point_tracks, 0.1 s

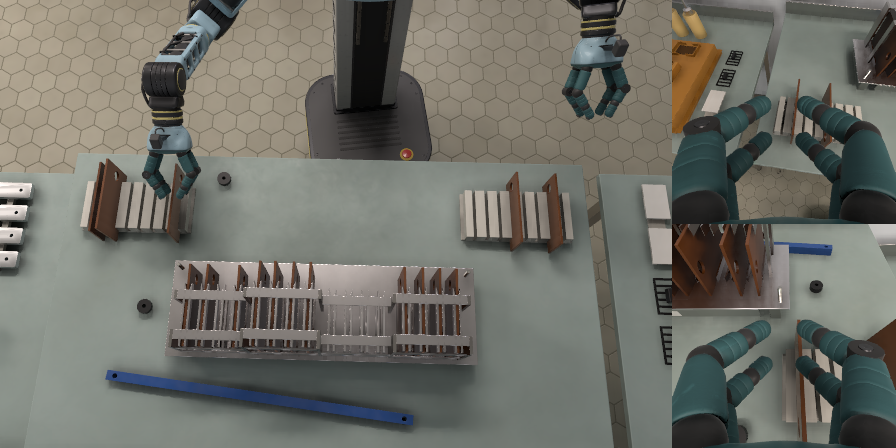R -334 -70 1175, -1 96 29, -100 -1 2, 21, tips 18 -18 131, 19 19 131, -19 19 131, -19 -19 131. L 493 -218 1089, 9 95 29, -99 10 -3, 21, tips 19 18 131, 19 -18 131, -19 -19 131, -19 19 131. Base. Camera 1243, -1 -31 -95
0: (167.8, 130.4, 1.140)
1: (182.3, 189.1, 1.174)
2: (162.5, 188.9, 1.175)
3: (0.018, -0.018, 0.131)
4: (0.019, 0.019, 0.131)
5: (-0.019, 0.019, 0.131)
6: (-0.019, -0.019, 0.131)
10: (596.5, 43.1, 1.055)
11: (583.3, 109.8, 1.089)
12: (604.2, 107.8, 1.090)
13: (0.019, 0.018, 0.131)
14: (0.019, -0.018, 0.131)
15: (-0.019, -0.019, 0.131)
16: (-0.019, 0.019, 0.131)
base: (0.000, 0.000, 0.000)

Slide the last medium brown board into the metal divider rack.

0: (131.3, 111.3, 1.159)
1: (146.3, 169.6, 1.194)
2: (126.9, 169.3, 1.194)
3: (0.018, -0.019, 0.131)
10: (596.4, 43.2, 1.055)
11: (583.2, 110.0, 1.089)
12: (604.2, 107.9, 1.090)
15: (-0.019, -0.020, 0.131)
base: (0.000, 0.000, 0.001)
